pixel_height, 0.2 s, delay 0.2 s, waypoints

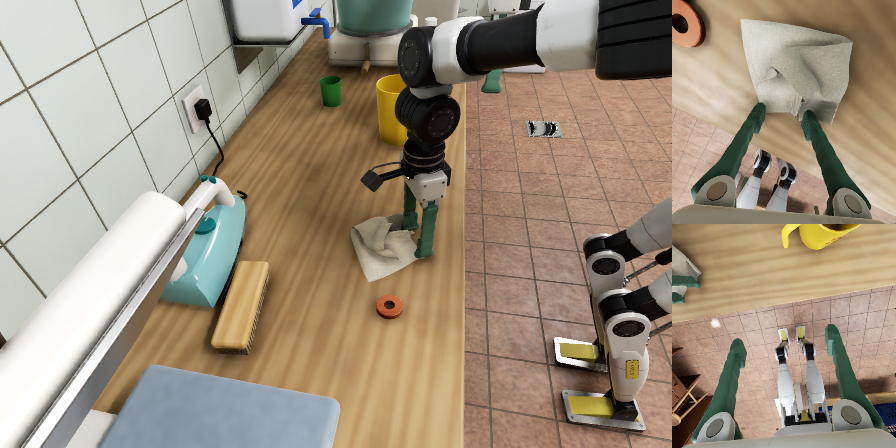R 279 347 823, 0 100 0, 22 0 97, 124. L 114 549 580, 0 100 0, -22 0 98, 58. Camera 567, -4 66 75, 100 7 0

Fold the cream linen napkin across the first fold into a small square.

R489071220 L416237014500500500496
